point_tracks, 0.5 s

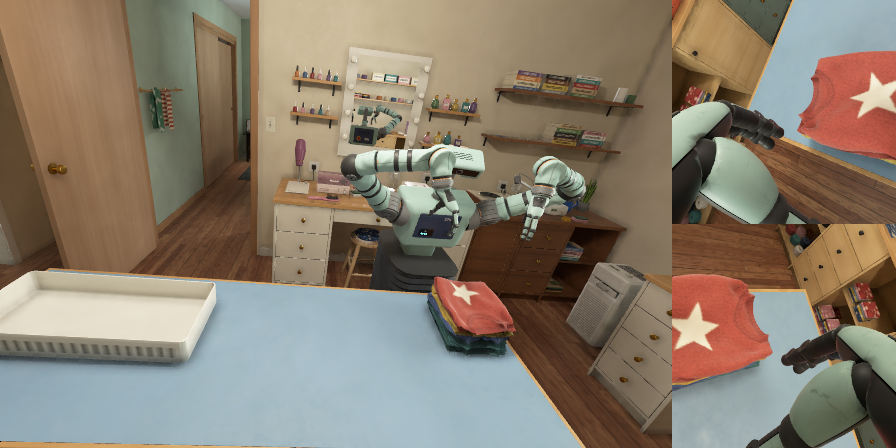R 335 -3 971, -25 78 57, 53 60 -60, 81, tips 12 -11 103, 18 85 105, 3 89 105. L 631 16 1010, -1 80 60, 43 -53 73, 81, tips 12 11 103, 18 -89 104, 3 -89 105. Base. Camera 1514, 11 -91 -41
0: (457.3, 190.4, 0.903)
1: (428.1, 212.9, 1.001)
2: (451.1, 231.7, 0.941)
3: (0.012, -0.011, 0.103)
4: (0.018, 0.085, 0.105)
5: (0.003, 0.089, 0.105)
10: (538.4, 197.1, 0.938)
11: (523.3, 219.8, 1.046)
12: (524.0, 236.2, 0.973)
13: (0.012, 0.011, 0.103)
14: (0.018, -0.089, 0.104)
15: (0.003, -0.089, 0.105)
base: (0.000, 0.000, 0.000)

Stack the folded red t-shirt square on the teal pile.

done
